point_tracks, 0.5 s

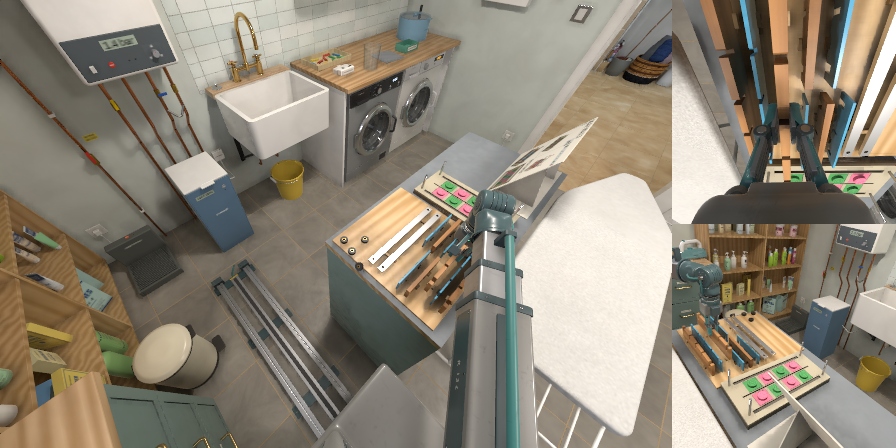R 384 96 776, 0 62 79, -68 -58 45, 11. Base. Camera 1613, 0 -62 -79
0: (472.5, 231.0, 0.681)
1: (460.2, 256.4, 0.769)
2: (451.2, 250.2, 0.783)
base: (0.000, 0.000, 0.000)

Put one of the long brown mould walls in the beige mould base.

0: (477.8, 223.1, 0.662)
1: (462.6, 248.8, 0.752)
2: (456.9, 244.6, 0.762)
